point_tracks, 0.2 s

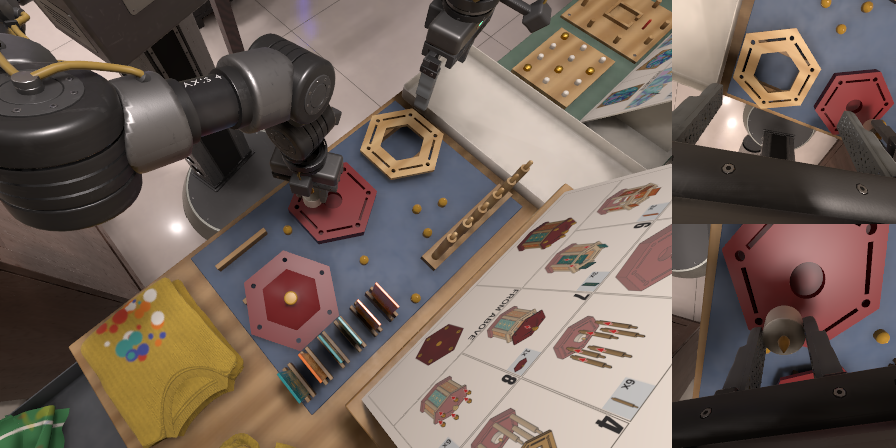R -46 -59 673, 1 36 93, 96 24 -11, 36. L 169 -234 565, 1 36 93, -60 75 -28, 110. Base. Camera 703, -1 -36 -93
0: (305.1, 158.1, 0.561)
1: (296.6, 188.4, 0.676)
2: (325.1, 195.3, 0.670)
10: (466.1, 5.2, 0.453)
11: (419.4, 102.3, 0.547)
12: (461.5, 50.6, 0.584)
base: (0.000, 0.000, 0.000)

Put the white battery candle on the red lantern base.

0: (320.9, 153.2, 0.565)
1: (311.0, 182.6, 0.681)
2: (336.9, 192.6, 0.673)
10: (466.2, 5.0, 0.453)
11: (419.4, 102.2, 0.547)
12: (461.5, 50.5, 0.584)
